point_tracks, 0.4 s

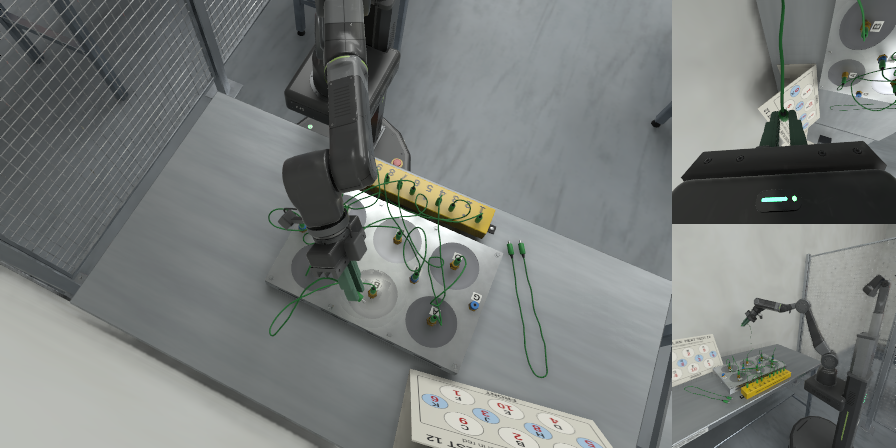R 32 114 850, 31 82 48, 44 -57 69, 12. Base. Camera 1195, 0 -38 -93
0: (331.5, 232.8, 0.792)
1: (349.5, 295.1, 0.839)
2: (357.2, 282.6, 0.861)
base: (0.000, 0.000, 0.000)

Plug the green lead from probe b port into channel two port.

0: (376.7, 170.1, 0.733)
1: (388.4, 243.2, 0.774)
2: (390.7, 237.0, 0.791)
